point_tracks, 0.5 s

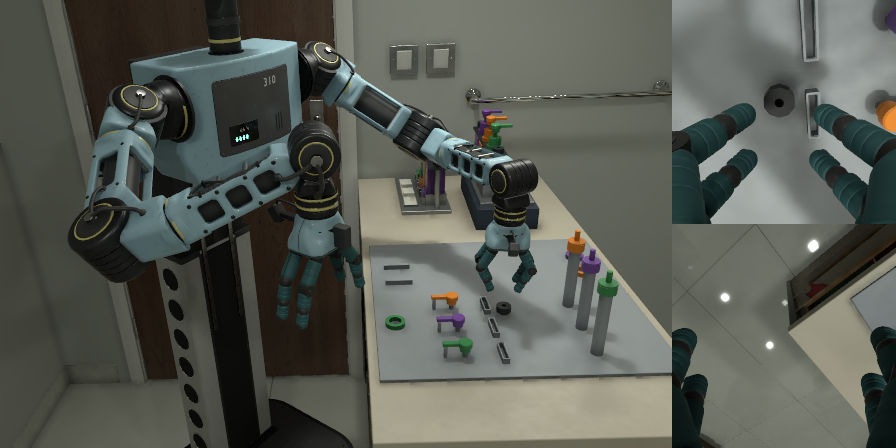R -20 103 895, 4 90 43, 63 -36 69, 112, tips 19 -66 131, 19 66 131, -19 66 131, -19 -66 131. L 336 114 1231, 3 90 43, -99 -3 13, 38, tips 19 27 131, 19 -27 131, -19 -27 131, -19 27 131. Base. Camera 720, -4 -90 -43
0: (316.8, 219.3, 0.843)
1: (290.8, 314.6, 0.849)
2: (348.9, 275.1, 0.940)
3: (0.019, -0.066, 0.131)
4: (0.019, 0.066, 0.131)
5: (-0.019, 0.066, 0.131)
6: (-0.019, -0.066, 0.131)
10: (507.5, 226.1, 1.179)
11: (487.6, 279.3, 1.234)
12: (517.0, 280.4, 1.227)
13: (0.019, 0.027, 0.131)
14: (0.019, -0.027, 0.131)
15: (-0.019, -0.027, 0.131)
16: (-0.019, 0.027, 0.131)
base: (0.000, 0.000, 0.000)

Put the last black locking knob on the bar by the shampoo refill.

0: (316.7, 219.0, 0.844)
1: (290.7, 314.2, 0.849)
2: (348.8, 274.8, 0.941)
10: (507.8, 239.5, 1.182)
11: (488.8, 292.4, 1.237)
12: (518.4, 293.2, 1.229)
15: (-0.019, -0.028, 0.131)
